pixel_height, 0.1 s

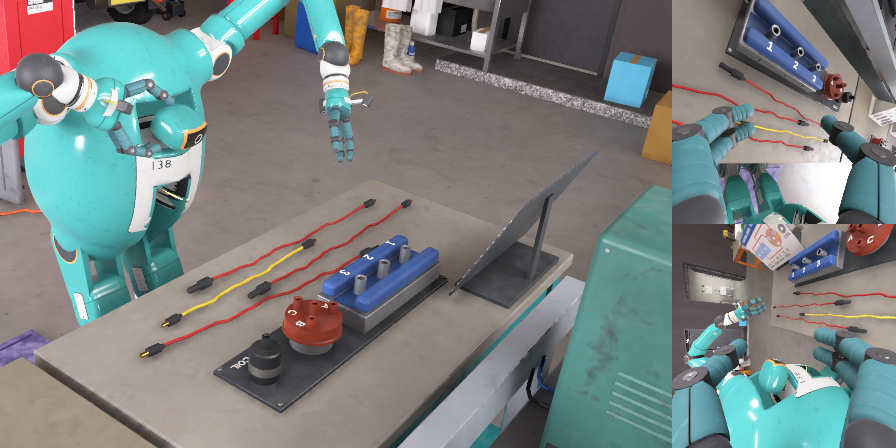R -270 524 1352, 69 49 53, -21 84 -50, 73, tips 0 -51 145, 12 40 142, -12 40 142. L 78 677 1686, 15 76 -63, -27 -58 -77, 73, tips 0 50 145, 12 -40 142, -12 -40 142. Base. Camera 922, 4 45 89, 100 -10 0

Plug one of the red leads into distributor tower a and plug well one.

R175133381532515519482t500509495i500488489m500488489 L347151240492474516482t500491496i500512489m500512489 B500500500
